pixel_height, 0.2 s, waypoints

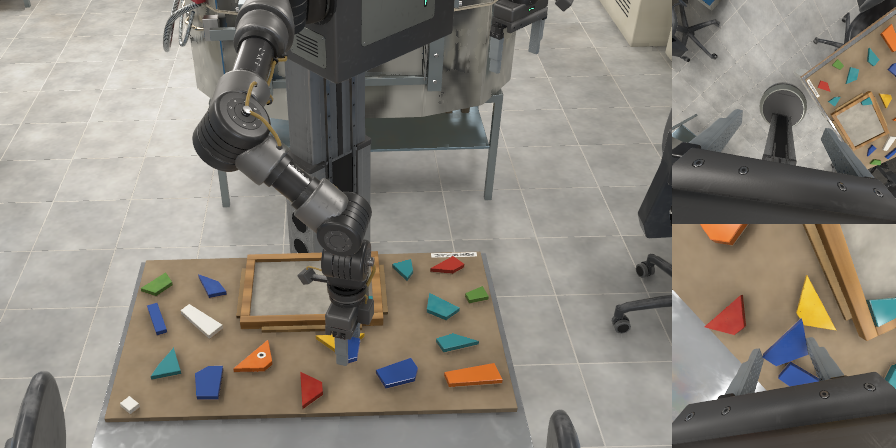R -4 1098 1059, 0 100 -1, 32 1 95, 61. L 336 735 1486, 0 100 0, -75 0 -66, 110. Base. Camera 1172, -1 61 79, 100 2 0

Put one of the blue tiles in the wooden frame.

R346319076501515500490 L514055437500500500500 B500500500
